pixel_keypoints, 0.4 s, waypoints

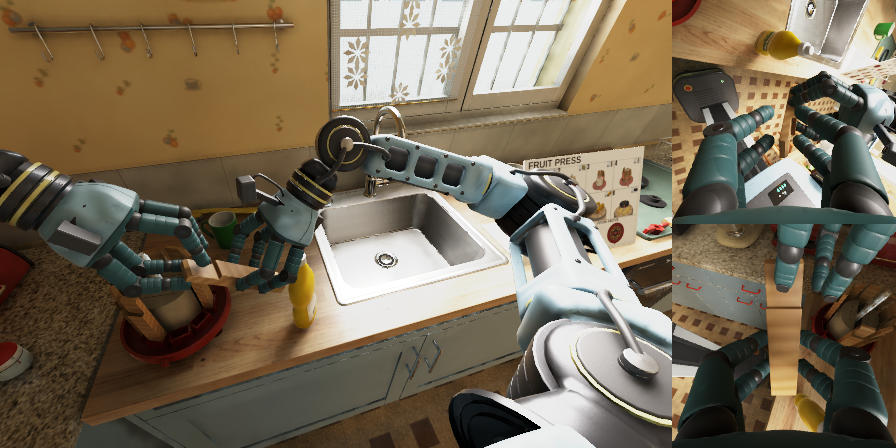R -124 71 382, -59 79 15, -56 -54 63, 25, tips 19 -21 130, 19 21 130, -19 20 130, -19 -21 130. L -186 48 339, 61 49 63, 66 -75 -5, 20, tips 19 18 131, 19 -18 131, -19 -19 131, -19 18 131. Base. Head -34 40. Camera 1506, 0 -77 -64

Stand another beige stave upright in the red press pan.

R461471501417582513410562489t500520493i500466482m500466481r500535481 L238482501360542502347566500t500494500i500507500m500506500r500492500 B500500500 E504500
